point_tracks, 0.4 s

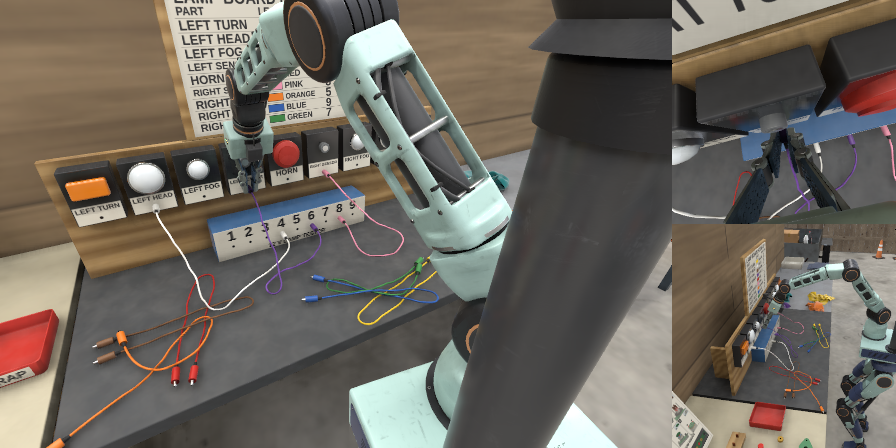R -222 -102 868, -19 58 79, 89 -24 39, 13. Base. Camera 558, -1 -86 -52
0: (247.9, 147.8, 0.773)
1: (242.3, 184.4, 0.862)
2: (254.8, 181.8, 0.875)
base: (0.000, 0.000, 0.000)

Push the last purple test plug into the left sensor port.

0: (248.2, 147.6, 0.773)
1: (239.7, 184.8, 0.859)
2: (258.0, 181.1, 0.877)
